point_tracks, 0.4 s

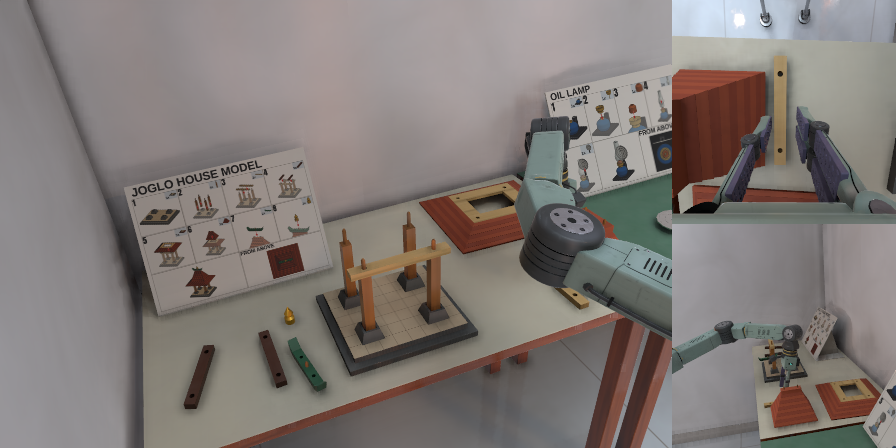R 462 51 1111, 16 92 34, -94 25 -23, 31. Base. Camera 768, -10 -84 -53
0: (550.5, 193.6, 1.069)
1: (561.6, 243.6, 1.117)
2: (541.5, 249.9, 1.105)
base: (0.000, 0.000, 0.000)

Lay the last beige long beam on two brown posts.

0: (552.8, 195.2, 1.072)
1: (563.8, 244.8, 1.120)
2: (543.8, 251.2, 1.108)
